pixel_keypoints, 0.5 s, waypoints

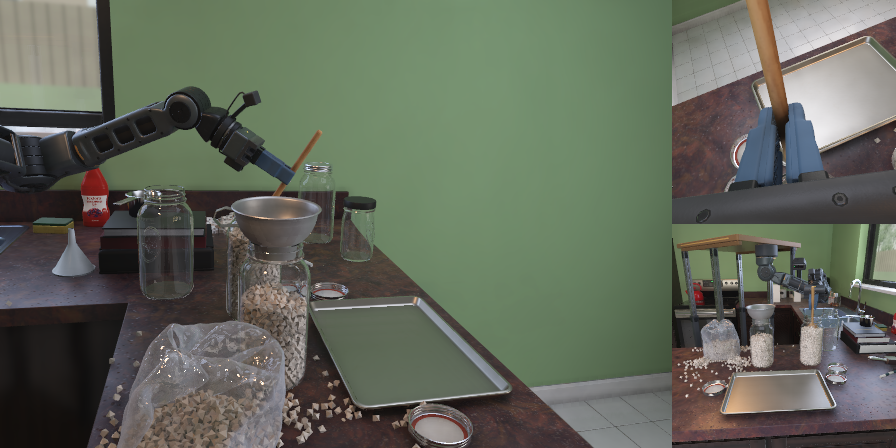R -95 -95 1002, 82 55 13, -1 25 -97, 10. Camera 472, 6 -96 -26

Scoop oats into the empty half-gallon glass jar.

R431348491471421494470422504
